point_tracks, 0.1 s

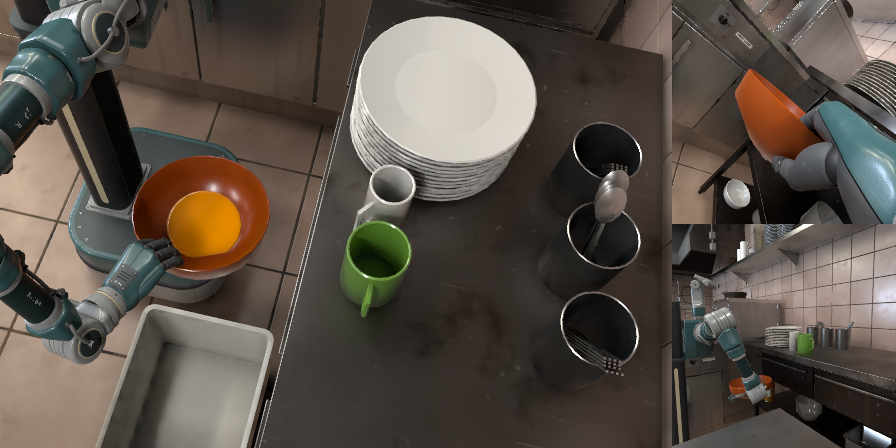R -308 63 1283, 31 -5 95, 41 -90 -18, 0, tips 16 45 123, 20 58 124, 4 58 124, -12 57 121, -27 64 109. Camera 1485, 8 -45 -89
0: (119.1, 265.7, 1.169)
1: (157.4, 263.8, 1.285)
2: (161.5, 253.7, 1.282)
3: (0.016, 0.045, 0.123)
4: (0.020, 0.058, 0.124)
5: (0.004, 0.058, 0.124)
6: (-0.012, 0.057, 0.121)
7: (-0.027, 0.064, 0.109)

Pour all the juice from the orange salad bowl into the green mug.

0: (106.7, 268.0, 1.115)
1: (148.2, 264.1, 1.231)
2: (152.4, 253.6, 1.227)
3: (0.018, 0.081, 0.100)
4: (0.020, 0.042, 0.118)
5: (0.004, 0.049, 0.120)
6: (-0.012, 0.054, 0.120)
7: (-0.027, 0.063, 0.109)
